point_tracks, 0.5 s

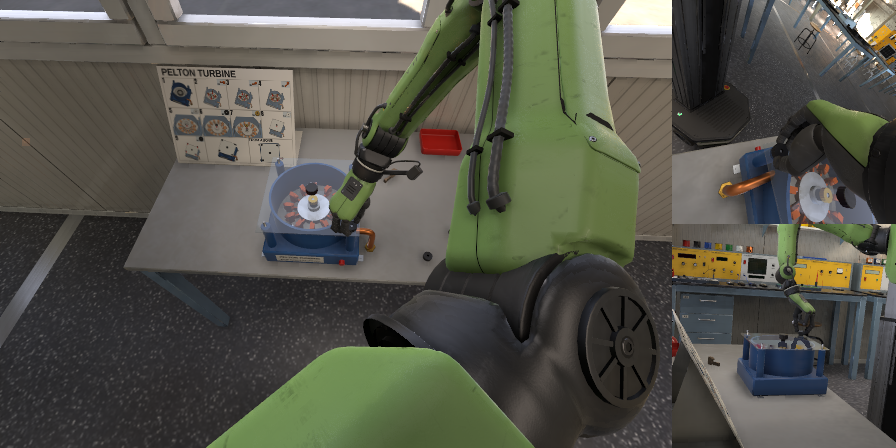R 37 0 676, 5 45 89, -71 64 -29, 17, tips 15 31 124, 23 64 125, 6 63 125, -10 40 61. Base. Head -37 57. Camera 746, 0 -54 -84
0: (350.9, 195.6, 0.569)
1: (356.4, 218.0, 0.681)
2: (345.3, 228.2, 0.671)
3: (0.015, 0.031, 0.124)
4: (0.023, 0.064, 0.125)
5: (0.006, 0.063, 0.125)
6: (-0.010, 0.040, 0.061)
base: (0.000, 0.000, 0.000)
head: (-0.651, 1.001)

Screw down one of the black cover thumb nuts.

0: (350.8, 195.0, 0.570)
1: (355.1, 221.3, 0.677)
2: (346.6, 225.5, 0.673)
3: (0.017, 0.050, 0.117)
4: (0.022, 0.055, 0.122)
5: (0.006, 0.054, 0.121)
6: (-0.010, 0.041, 0.057)
